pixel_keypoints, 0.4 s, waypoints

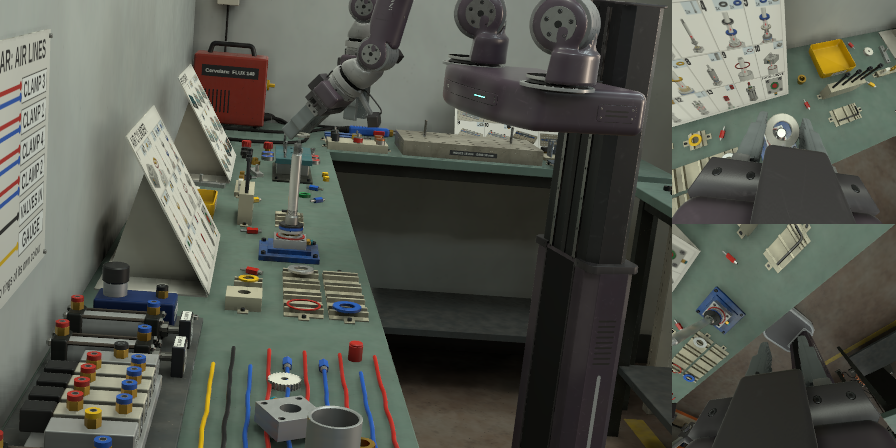R 41 -234 2234, -9 97 22, 44 -16 88, 40. L -75 -185 2056, -69 59 42, 41 -17 90, 47. Base. Camera 543, 9 -97 -22

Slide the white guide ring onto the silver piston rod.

R523249500 L499384513464438510451444515 B500500500
